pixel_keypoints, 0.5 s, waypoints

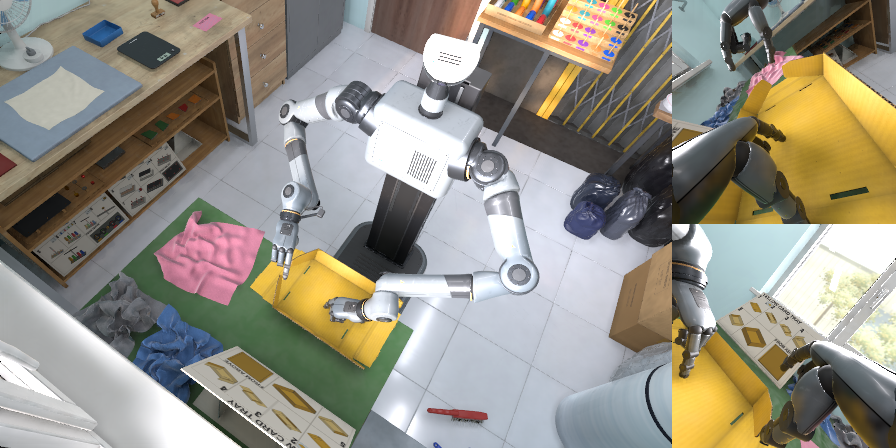R -155 128 1269, -17 87 47, -13 45 -88, 53, tips 17 -1 123, 28 93 125, 6 44 75, -13 40 67. L 20 289 1316, -10 53 84, 96 28 -6, 75, tips 16 18 118, 29 -104 124, 6 -44 75, -13 -40 67. Base. Camera 1274, 8 -53 -84

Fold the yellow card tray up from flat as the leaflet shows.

R456488528453528524446543532t501501500i500500500m500500500r500500500 L510615509518641507495631509t501500500i498514503m500500500r500500500 B500500500
